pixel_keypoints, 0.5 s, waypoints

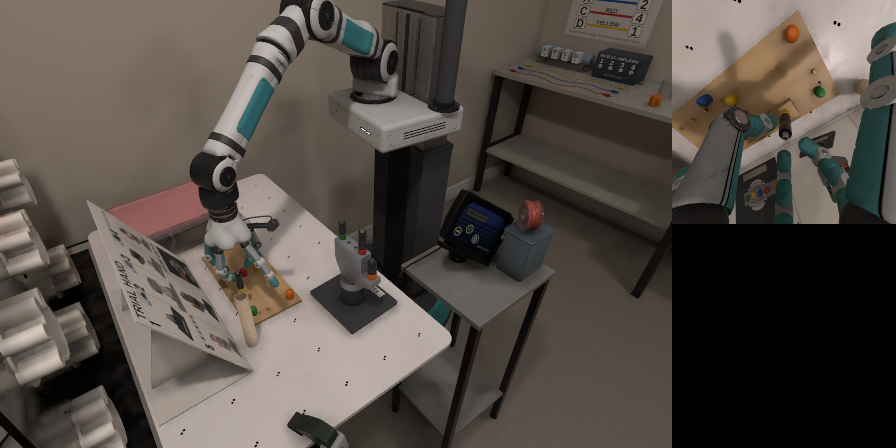R -228 100 950, 4 80 60, -80 38 -47, 36, tips 0 -25 146, 112 -36 129, 15 21 146, -16 21 146, -112 -36 129. Base. Camera 743, -3 -80 -60

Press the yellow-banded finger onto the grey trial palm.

R392512512410566507395578516t500509500i501500500m495493500r505493500l500500500 B500500500
